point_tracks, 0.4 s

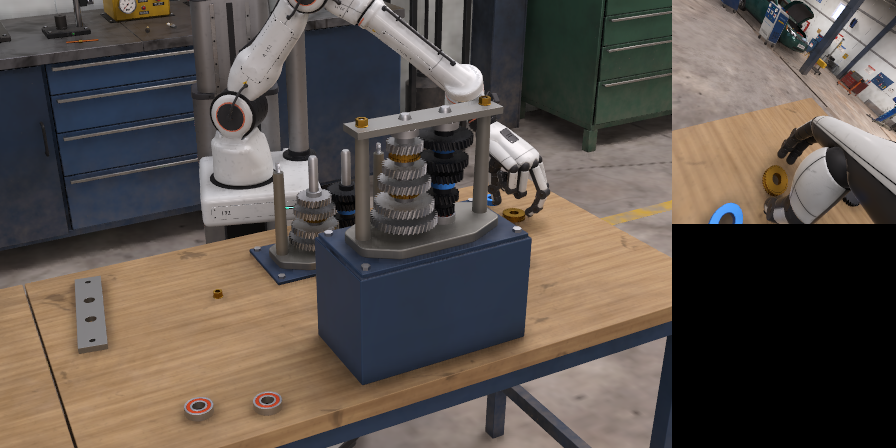R 413 -51 2052, 3 90 43, 78 25 -58, 69, tips 22 21 177, 34 111 178, 9 112 178, -14 57 94, -31 56 85. Base. Camera 1676, -2 -90 -43
0: (516.8, 152.5, 2.000)
1: (496.6, 196.5, 2.078)
2: (530.9, 205.7, 2.026)
3: (0.022, 0.021, 0.177)
4: (0.034, 0.111, 0.178)
5: (0.009, 0.112, 0.178)
6: (-0.014, 0.057, 0.094)
7: (-0.031, 0.056, 0.085)
base: (0.000, 0.000, 0.000)

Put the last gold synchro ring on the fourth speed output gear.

0: (516.6, 158.3, 2.003)
1: (496.4, 202.1, 2.081)
2: (530.8, 211.5, 2.029)
4: (0.034, 0.112, 0.178)
6: (-0.015, 0.057, 0.094)
7: (-0.030, 0.056, 0.085)
